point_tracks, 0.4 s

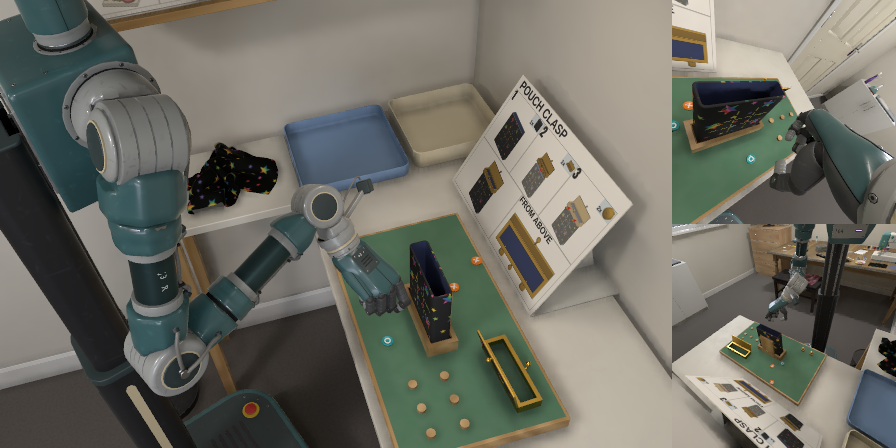R 77 139 1123, 9 69 72, 77 40 -49, 18, tips 17 23 107, 17 70 108, 7 43 74, -10 41 66, -22 39 59. Base. Camera 1066, -9 -69 -72
0: (376.0, 257.4, 1.037)
1: (370.4, 297.1, 1.133)
2: (388.1, 307.3, 1.114)
3: (0.017, 0.023, 0.107)
4: (0.017, 0.070, 0.108)
5: (0.007, 0.043, 0.074)
6: (-0.010, 0.041, 0.066)
7: (-0.022, 0.039, 0.059)
base: (0.000, 0.000, 0.000)

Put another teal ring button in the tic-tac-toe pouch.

0: (381.8, 286.3, 1.094)
1: (376.0, 321.8, 1.189)
2: (392.8, 331.9, 1.171)
7: (-0.021, 0.039, 0.059)
